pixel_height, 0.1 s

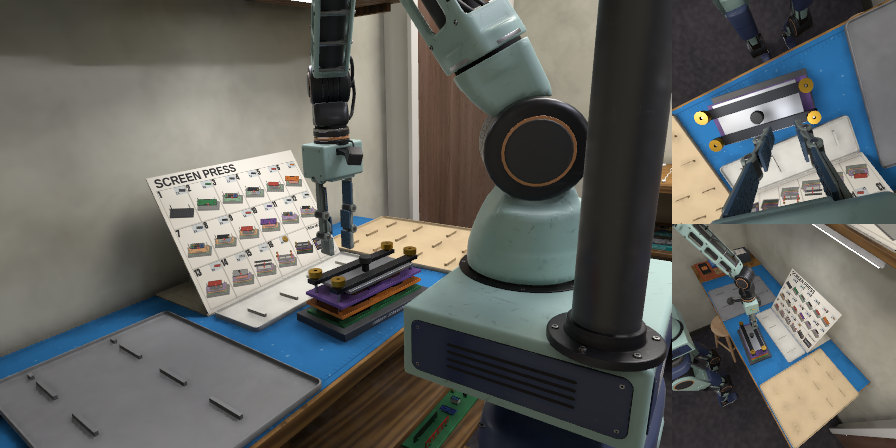R -12 282 871, 0 100 0, -74 0 -67, 37. Base. Camera 430, -1 28 96, 100 5 0

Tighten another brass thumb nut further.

R327243147499443500500 B500500500
